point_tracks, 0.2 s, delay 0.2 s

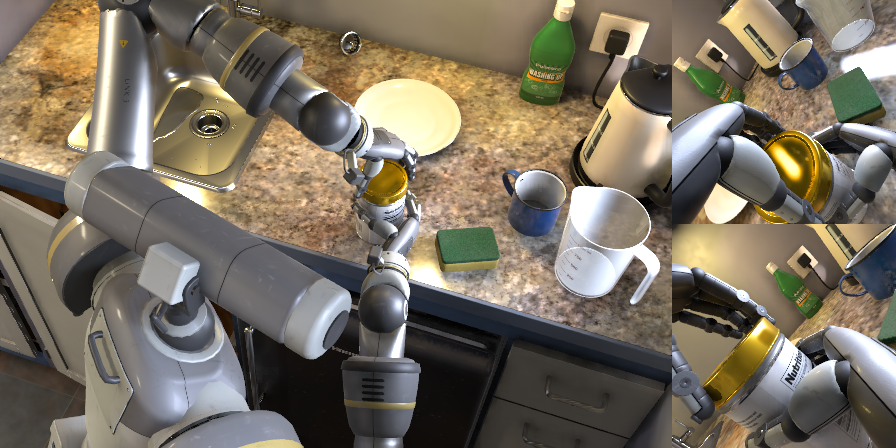R 73 -41 1370, -47 -71 52, 88 -37 29, 74, tips 13 -4 104, 19 86 105, 4 79 106, -9 81 103, -24 89 85. L 77 -66 1325, 1 60 80, -90 36 -26, 79, tips 13 9 104, 18 -82 106, 4 -84 106, -11 -81 102, -23 -79 90. Camera 1137, 2 -61 -80
0: (418.7, 251.7, 1.307)
1: (354.5, 208.3, 1.356)
2: (405.1, 187.3, 1.384)
3: (0.013, -0.004, 0.104)
4: (0.019, 0.086, 0.105)
5: (0.004, 0.079, 0.106)
6: (-0.009, 0.081, 0.103)
7: (-0.024, 0.089, 0.085)
10: (387.7, 128.5, 1.229)
11: (356.2, 192.1, 1.312)
12: (411.9, 170.2, 1.338)
13: (0.013, 0.009, 0.104)
14: (0.018, -0.082, 0.106)
15: (0.004, -0.084, 0.106)
16: (-0.011, -0.081, 0.102)
17: (-0.023, -0.079, 0.090)

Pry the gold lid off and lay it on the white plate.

0: (419.1, 252.7, 1.310)
1: (359.1, 207.7, 1.361)
2: (401.5, 190.3, 1.385)
3: (0.013, 0.036, 0.103)
4: (0.017, 0.065, 0.109)
5: (0.004, 0.067, 0.104)
6: (-0.010, 0.076, 0.103)
10: (385.9, 126.6, 1.223)
11: (361.8, 188.0, 1.312)
12: (409.4, 167.9, 1.330)
13: (0.011, -0.033, 0.105)
14: (0.017, -0.062, 0.107)
15: (0.004, -0.071, 0.105)
16: (-0.010, -0.076, 0.102)
